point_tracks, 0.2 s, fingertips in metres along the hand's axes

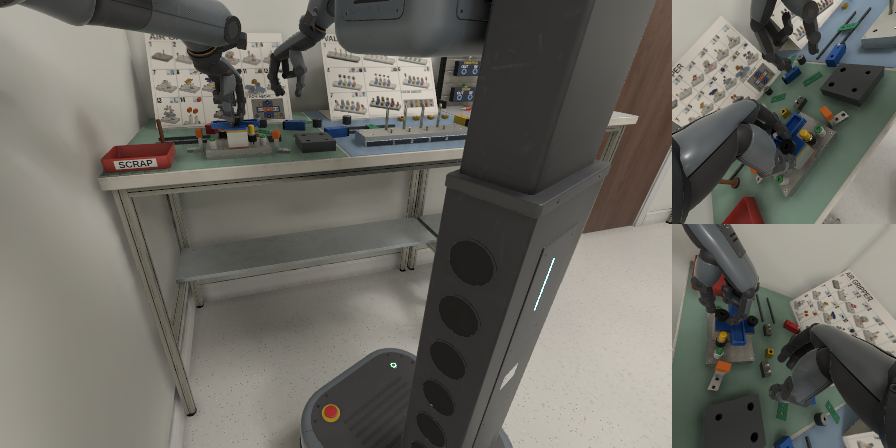R -119 -337 858, -1 88 47, -92 -20 34, 36, tips 17 20 124, 26 73 125, 6 73 125, -13 40 66. L -235 -246 781, 0 89 46, -6 46 -89, 10, tips 16 -30 124, 25 -69 125, 6 -43 75, -13 -40 66. Base. Camera 1104, 1 -88 -48
0: (285.0, 34.7, 0.801)
1: (297.6, 89.9, 0.848)
2: (278.1, 88.5, 0.867)
3 thumb: (0.017, 0.020, 0.124)
4 index: (0.026, 0.073, 0.125)
5 middle: (0.006, 0.073, 0.125)
6 ring: (-0.013, 0.040, 0.066)
10: (224.5, 57.4, 0.726)
11: (230.2, 116.8, 0.768)
12: (234.4, 114.4, 0.794)
13 thumb: (0.016, -0.030, 0.124)
14 index: (0.025, -0.069, 0.125)
15 middle: (0.006, -0.043, 0.075)
16 ring: (-0.013, -0.040, 0.066)
base: (0.000, 0.000, 0.000)

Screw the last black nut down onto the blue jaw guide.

0: (285.1, 34.6, 0.801)
1: (297.7, 89.8, 0.848)
2: (278.1, 88.3, 0.868)
3 thumb: (0.017, 0.021, 0.124)
5 middle: (0.006, 0.074, 0.125)
10: (224.1, 57.5, 0.725)
11: (230.9, 116.4, 0.773)
12: (233.0, 114.7, 0.791)
13 thumb: (0.017, -0.040, 0.121)
14 index: (0.024, -0.056, 0.122)
15 middle: (0.006, -0.043, 0.072)
16 ring: (-0.013, -0.040, 0.064)
